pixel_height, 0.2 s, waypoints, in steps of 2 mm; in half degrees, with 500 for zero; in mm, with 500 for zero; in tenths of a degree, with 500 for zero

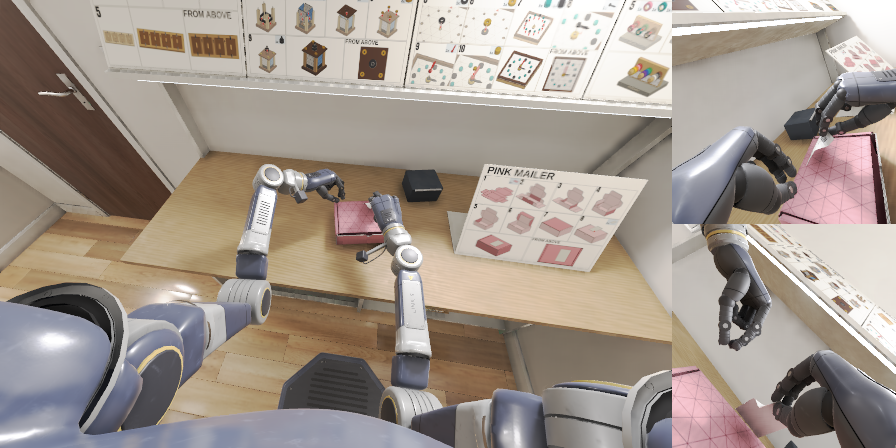R 124 551 484, 0 61 80, -29 -76 58, 0, tips 15 41 123, 23 53 125, 6 52 124, -10 43 56, -22 42 51. L 8 548 510, 48 87 4, -69 41 -60, 3, tips 15 -38 125, 24 -55 126, 6 -56 125, -10 -40 66, -21 -39 60. Base. Camera 1472, 0 81 59, 100 0 0

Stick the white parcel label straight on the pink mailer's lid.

R373208451500502501500t505527487i497485493m499488493r500500502l501499501 L351196457500500500499t500500500i500500500m500500500r500500500l500500500 B500500500
